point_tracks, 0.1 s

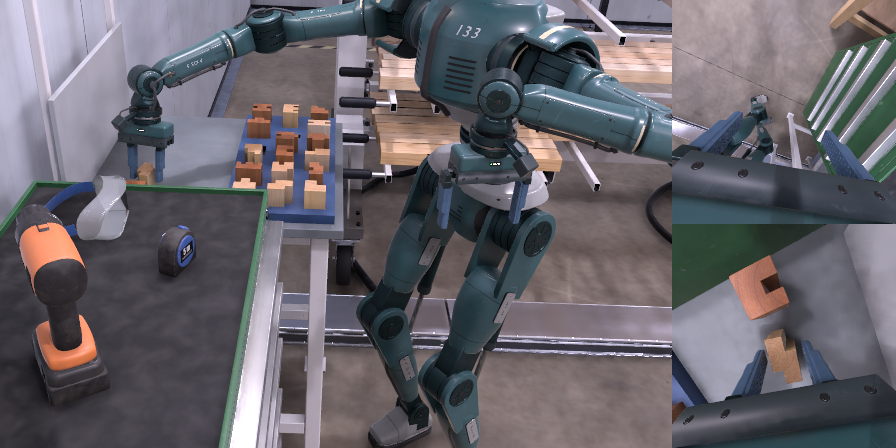R -422 -110 1648, -8 93 37, -98 -15 16, 49. L 228 -11 1178, -5 85 52, -98 6 -19, 110. Base. Camera 825, 4 -85 -52
0: (144.9, 120.7, 1.604)
1: (160.1, 175.6, 1.642)
2: (131.1, 171.2, 1.653)
10: (489.6, 147.7, 1.116)
11: (439.2, 218.6, 1.166)
12: (516.1, 213.5, 1.191)
base: (0.000, 0.000, 0.000)

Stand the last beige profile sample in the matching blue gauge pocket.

0: (145.0, 122.3, 1.605)
1: (160.1, 177.1, 1.644)
2: (131.2, 172.7, 1.655)
10: (489.5, 147.7, 1.116)
11: (439.0, 218.6, 1.166)
12: (516.0, 213.5, 1.191)
